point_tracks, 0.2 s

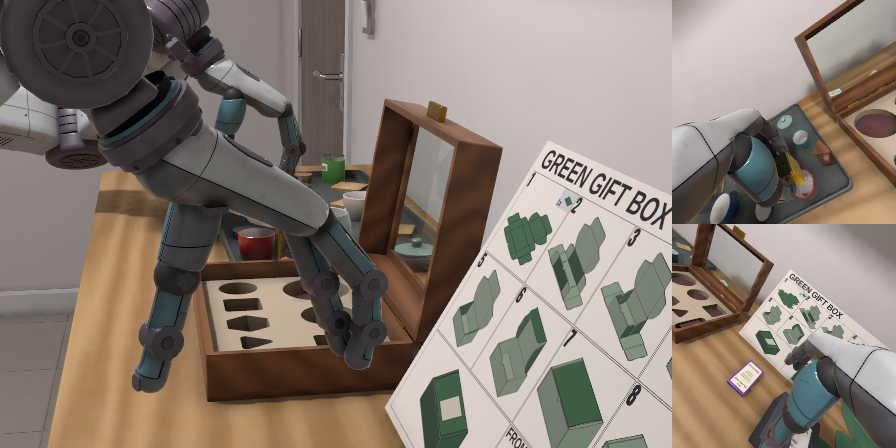R -56 88 680, -1 97 25, 91 -9 41, 119, tips 21 -14 152, 30 130 154, 6 130 155. L -110 -69 1401, -1 97 25, -97 5 -23, 37, tips 21 -28 153, 30 -86 155, 6 -86 154. Base. Camera 423, 1 -97 -26
0: (252.0, 179.8, 0.649)
1: (153.9, 366.1, 0.651)
2: (344.5, 336.2, 0.708)
3: (0.021, -0.014, 0.152)
4: (0.030, 0.130, 0.154)
5: (0.006, 0.130, 0.155)
10: (256.4, 89.6, 1.370)
11: (237.0, 175.1, 1.394)
12: (276.9, 173.6, 1.408)
13: (0.021, -0.028, 0.153)
14: (0.030, -0.086, 0.155)
15: (0.006, -0.086, 0.154)
base: (0.000, 0.000, 0.000)

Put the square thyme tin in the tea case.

0: (251.3, 179.4, 0.649)
1: (153.4, 365.9, 0.651)
2: (344.1, 335.7, 0.708)
3: (0.021, -0.013, 0.152)
10: (255.3, 93.8, 1.327)
11: (240.5, 181.7, 1.353)
12: (271.3, 180.6, 1.363)
13: (0.022, -0.041, 0.150)
14: (0.030, -0.077, 0.153)
15: (0.006, -0.082, 0.153)
